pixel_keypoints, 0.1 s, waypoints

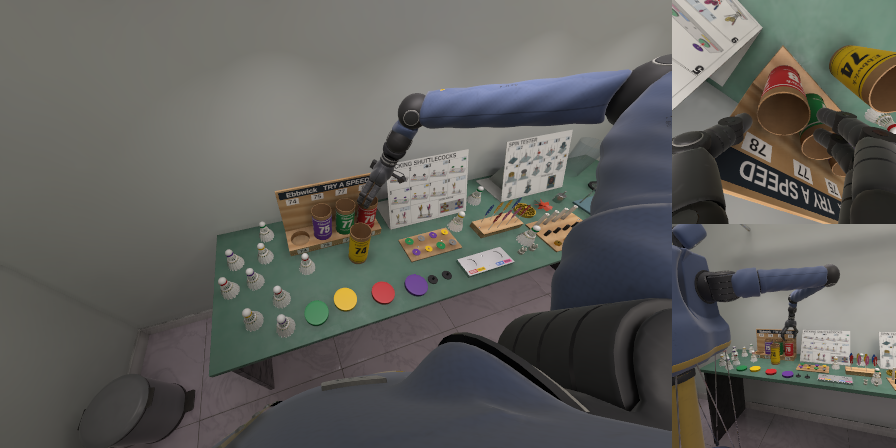R 139 -117 911, -22 55 81, -54 62 -57, 84, tips 0 -54 177, 15 53 178, -15 53 178. Base. Camera 815, 0 -66 -75

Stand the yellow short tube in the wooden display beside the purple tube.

R545420476539441483527466473t500495500i500505500m500505500 B500501500
